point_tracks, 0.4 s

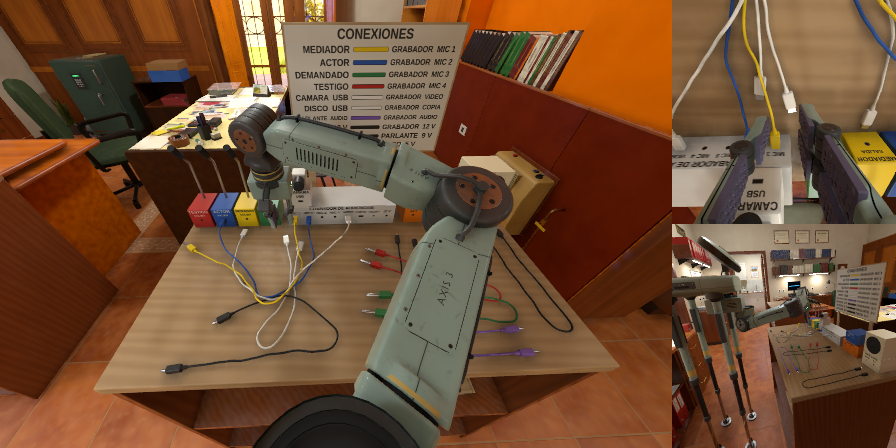R -138 -16 620, 1 60 80, -100 0 1, 28. Base. Head 0 41. Camera 506, 0 -75 -66
0: (270.8, 182.2, 0.524)
1: (290.6, 216.7, 0.619)
2: (271.9, 216.7, 0.620)
base: (0.000, 0.000, 0.000)
head: (0.001, 0.719)

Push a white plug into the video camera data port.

0: (238.5, 184.5, 0.535)
1: (262.8, 217.5, 0.631)
2: (244.5, 217.3, 0.632)
